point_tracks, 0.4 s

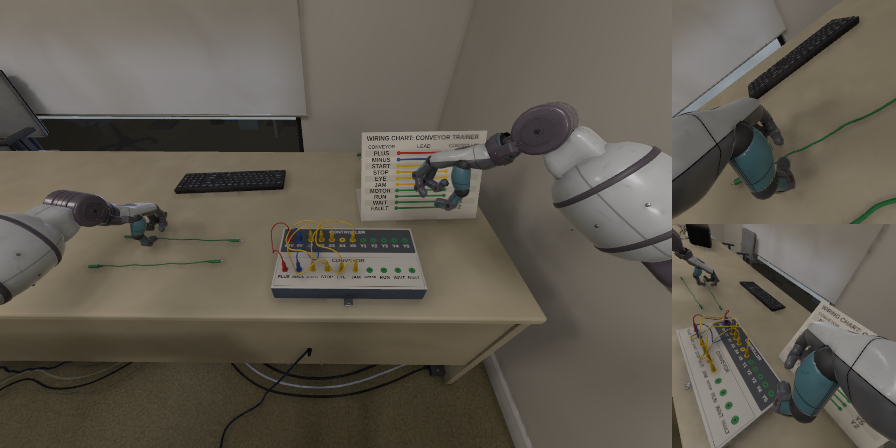R 234 -57 615, -21 79 58, -56 -58 59, 12, tips 24 35 133, 26 82 135, 8 54 93. L -594 39 826, 0 71 70, 0 70 -71, 12, tips 24 -35 133, 26 -81 135, 9 -54 93. Base. Head 0 45. Camera 628, 0 -71 -71
0: (452.4, 154.7, 0.546)
1: (434.1, 203.7, 0.606)
2: (423.9, 196.9, 0.625)
3: (0.024, 0.035, 0.133)
4: (0.026, 0.082, 0.135)
5: (0.008, 0.054, 0.093)
10: (137.3, 207.6, 0.741)
11: (155.0, 238.2, 0.814)
12: (160.0, 231.2, 0.837)
13: (0.024, -0.035, 0.133)
14: (0.026, -0.081, 0.135)
15: (0.009, -0.054, 0.093)
base: (0.000, 0.000, 0.000)
head: (-0.001, 0.787)

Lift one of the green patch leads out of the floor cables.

0: (452.5, 154.7, 0.546)
1: (434.1, 203.8, 0.606)
2: (423.9, 196.9, 0.625)
5: (0.008, 0.054, 0.092)
10: (139.3, 209.8, 0.748)
11: (156.7, 239.9, 0.821)
12: (161.6, 232.8, 0.844)
14: (0.026, -0.082, 0.135)
